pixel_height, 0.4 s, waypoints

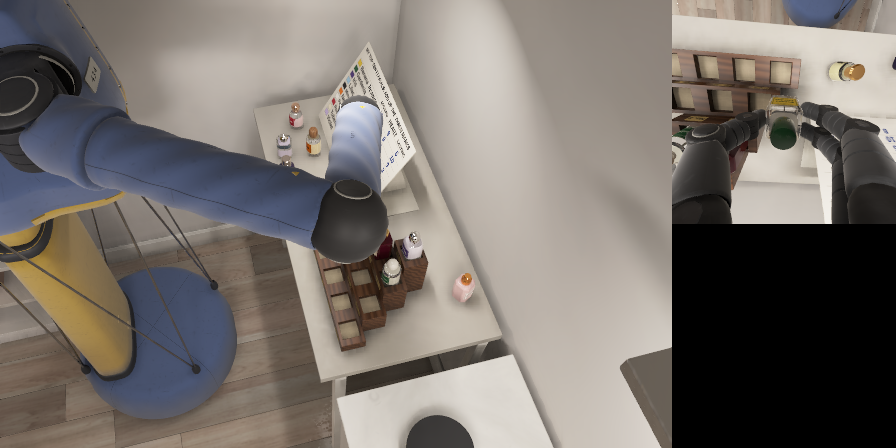R 36 1299 889, -2 100 0, -26 -1 97, 39, tips 0 -32 177, 15 30 178, -15 29 178. Base. Camera 1456, 1 83 55, 100 -1 0

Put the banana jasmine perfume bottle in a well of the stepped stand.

R351229152500500500486t500511497i500493498m500491497 B500500500
